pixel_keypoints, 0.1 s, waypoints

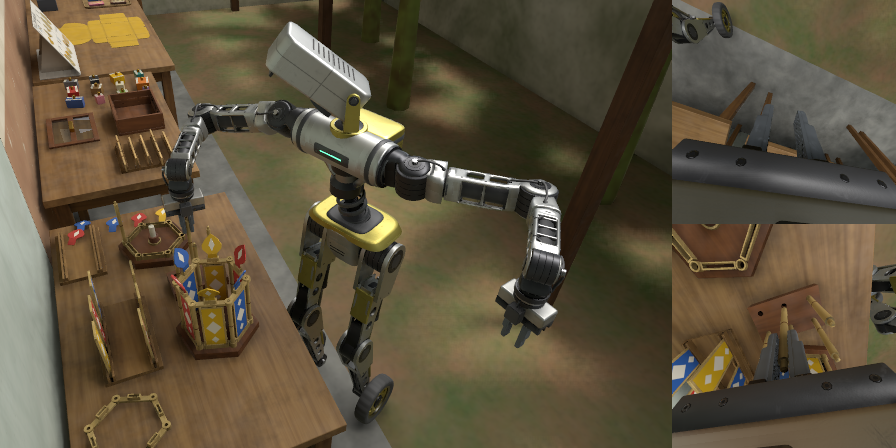R -443 12 1576, -5 77 63, 91 -22 35, 11. L 384 243 1144, -5 77 63, 58 54 -61, 27. Base. Camera 1233, 5 -77 -63

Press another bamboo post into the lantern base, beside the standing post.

R341434489343485490349483488 L690608501683676500666655500 B500500501
